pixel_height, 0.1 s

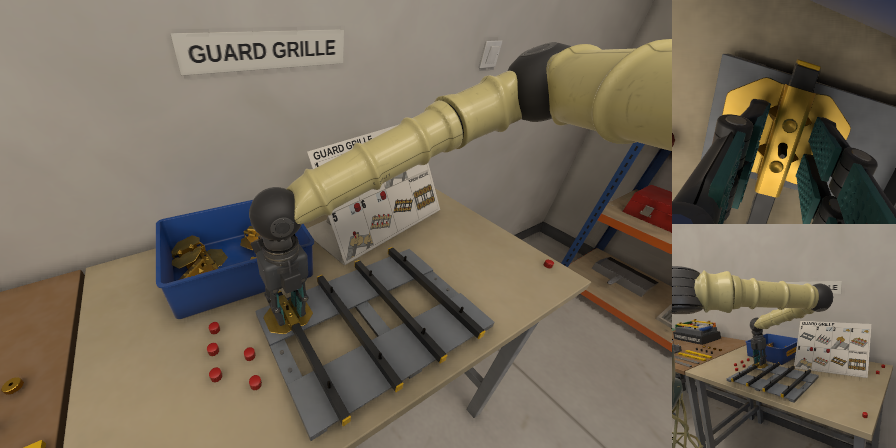R -93 510 415, 0 100 0, 87 0 50, 33. Base. Camera 555, 1 58 81, 100 -1 0

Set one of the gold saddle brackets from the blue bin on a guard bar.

R287305045500500500503 B500500500
